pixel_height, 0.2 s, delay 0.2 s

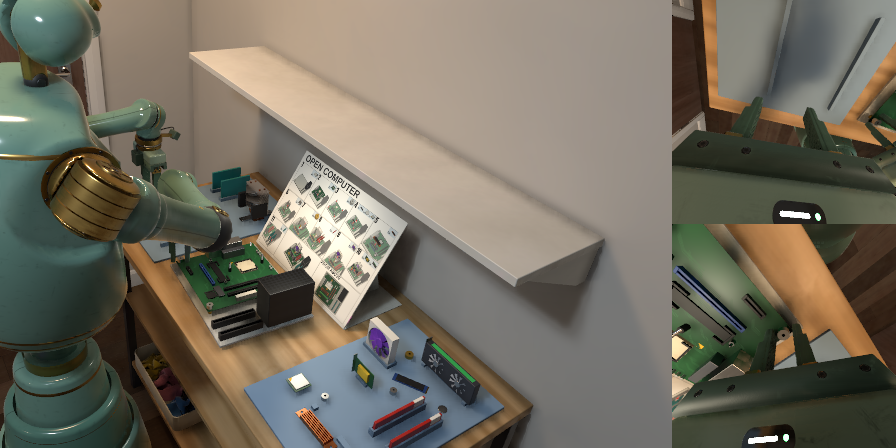R -303 921 1242, 0 100 0, -99 0 -13, 24. L -425 833 1442, 0 100 0, 63 0 -78, 58. Base. Camera 964, 6 53 85, 99 -11 0

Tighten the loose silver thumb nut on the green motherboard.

R179256043500436501500 L151185131 B500500500
